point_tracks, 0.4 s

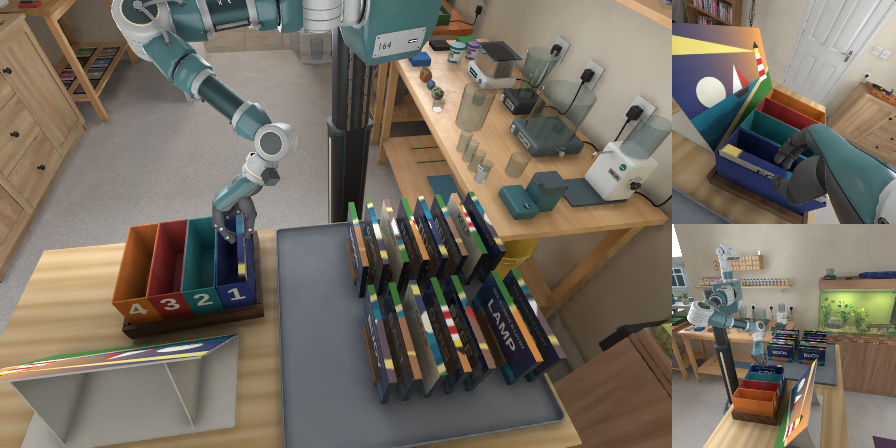R -211 23 762, 2 84 55, -98 12 -15, 14, tips 14 31 124, 24 60 125, 6 61 125, -11 43 56, -22 42 51. Base. Camera 757, 1 -65 -76
0: (227.3, 183.9, 0.696)
1: (245.6, 232.5, 0.765)
2: (229.4, 234.5, 0.760)
3: (0.014, 0.031, 0.124)
4: (0.024, 0.060, 0.125)
5: (0.006, 0.061, 0.125)
6: (-0.011, 0.043, 0.056)
7: (-0.022, 0.042, 0.051)
base: (0.000, 0.000, 0.000)

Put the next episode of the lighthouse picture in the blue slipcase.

0: (259.2, 174.2, 0.686)
1: (274.6, 226.1, 0.752)
2: (250.5, 223.9, 0.754)
3: (0.015, 0.023, 0.124)
4: (0.024, 0.070, 0.125)
5: (0.006, 0.071, 0.125)
6: (-0.010, 0.041, 0.061)
7: (-0.021, 0.040, 0.055)
